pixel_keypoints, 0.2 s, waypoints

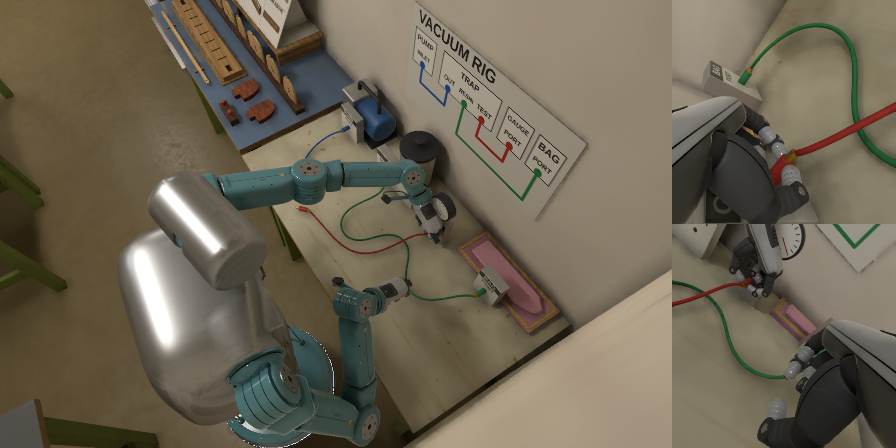R 152 197 1127, 17 43 89, 85 -51 9, 14, tips 17 26 106, 17 68 108, 6 43 74. L 282 28 1283, 21 40 89, -50 -74 45, 2, tips 20 -34 106, 19 -57 108, 7 -45 63. Base. Camera 1179, -6 -49 -87

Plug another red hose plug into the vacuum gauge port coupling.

R555589501553614501560605500t500500500i501501500m500500499 L592486501592508499594513502t499483491i502516490m500500500 B500500500
